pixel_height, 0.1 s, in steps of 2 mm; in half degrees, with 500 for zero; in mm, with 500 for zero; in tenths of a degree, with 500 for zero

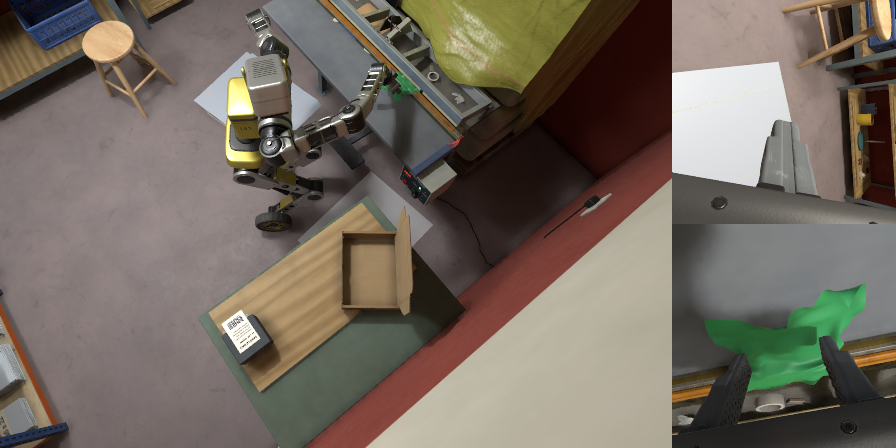R 253 1440 1137, 42 85 33, -61 0 79, 60. L -413 1712 1349, -75 58 32, -21 -67 71, 0. Base. Camera 2233, 0 95 33, 100 0 0

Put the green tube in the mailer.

R393086395500500500500 L257086261 B500500500
